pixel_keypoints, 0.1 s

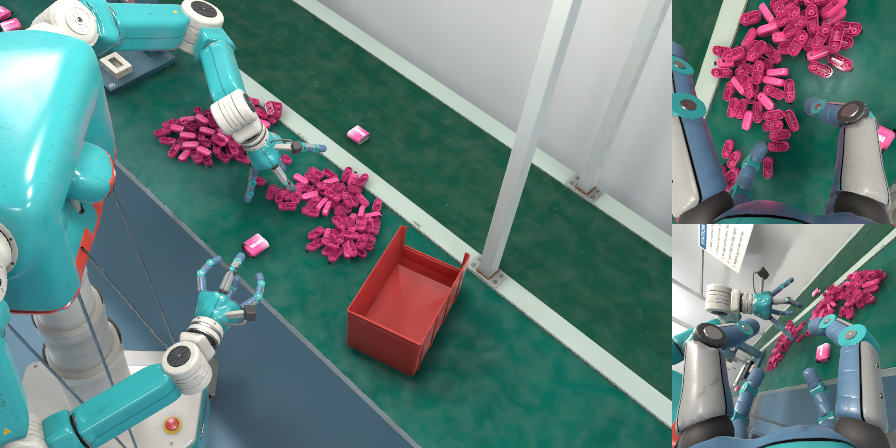R -180 85 1490, 32 -73 61, -19 58 79, 65, tips 0 -39 123, 39 0 123, 0 39 123, -39 0 123. L -103 -98 1710, 43 54 72, 34 65 -68, 55, tips 0 35 123, 96 0 108, 0 -34 123, -94 0 111. Camera 1376, 3 -63 -77

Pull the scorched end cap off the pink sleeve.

R374645500404547499399586502t500500500i501500500m500501500r499500500 L419395492448463498435434493t500500500i500500501m500500500r498500498
